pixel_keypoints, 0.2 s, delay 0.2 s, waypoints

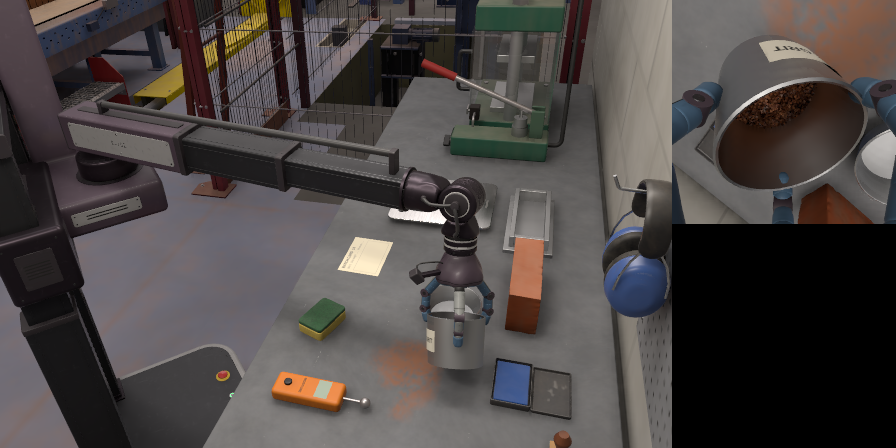R 230 190 1143, 3 95 32, 15 -32 93, 103, tips 0 -58 148, 54 29 147, -52 28 147. Camera 926, -7 -83 -55

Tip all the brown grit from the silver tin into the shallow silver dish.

R619498572632592540619585532t500524498i456481492m541484492
